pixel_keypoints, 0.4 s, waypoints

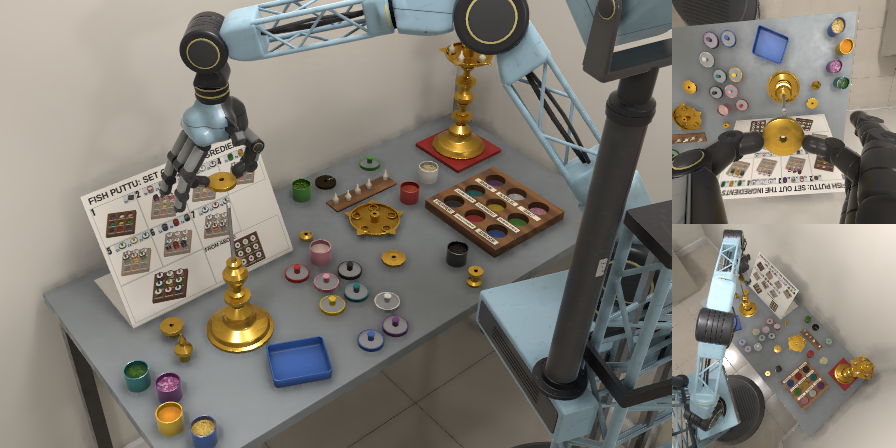R -216 -84 1544, -1 79 62, -86 31 -40, 45, tips 0 -36 159, 30 95 176, 0 32 161, -30 98 175. Base. Camera 1284, 0 -78 -63

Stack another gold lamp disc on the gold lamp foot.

R388371497403447496379458499t500513494i500500499m500481492r500500500 B500500500
